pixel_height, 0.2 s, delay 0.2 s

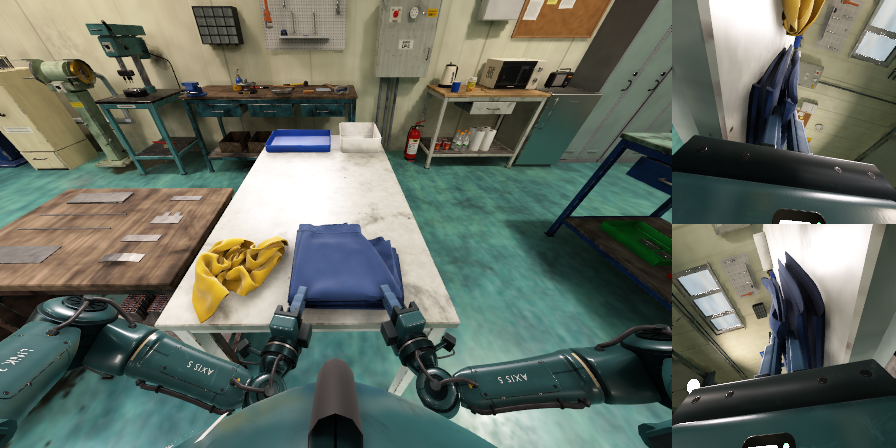R 118 470 305, -24 10 97, 0 99 -10, 8. L -80 470 301, 18 10 98, 0 -100 10, 9. Base. Head 0 40. Camera 518, 0 64 77, 100 0 0

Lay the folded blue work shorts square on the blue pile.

R385293050500500500496 L301296049499500500497 B500500500 E501500
